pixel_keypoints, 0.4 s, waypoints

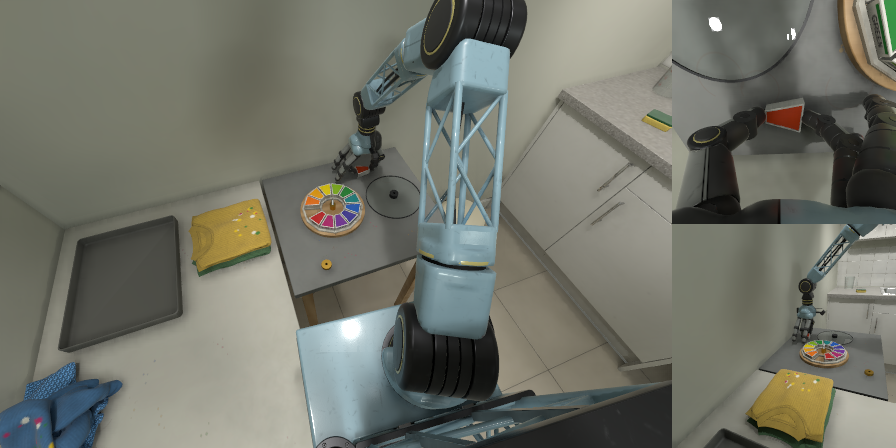R 105 -221 1113, 1 56 83, -97 20 -12, 47, tips 0 -37 176, 30 107 169, 0 34 178, -30 107 170. Camera 825, 0 -56 -83

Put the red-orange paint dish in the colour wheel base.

R528370478533406479519409480t500508498i500487506m500488497r500488506
